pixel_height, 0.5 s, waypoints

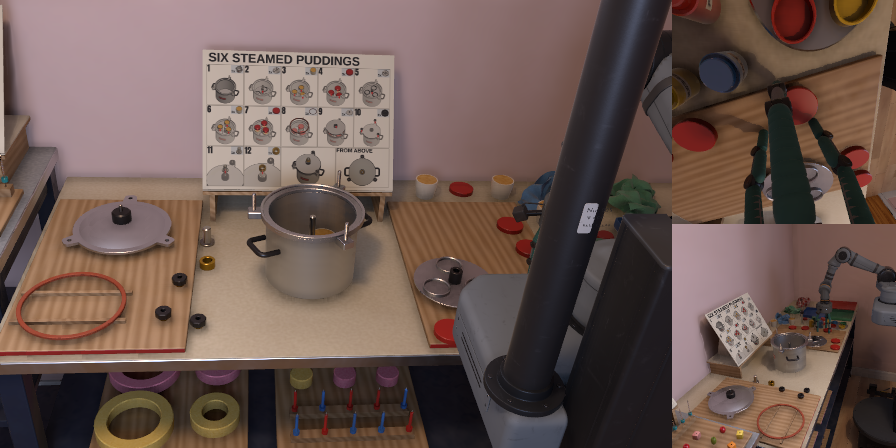R 484 839 1125, 1 100 0, 53 0 -85, 80. Base. Camera 864, 4 54 84, 100 -7 0

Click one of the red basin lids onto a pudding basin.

R548285025500500500490 B500500500
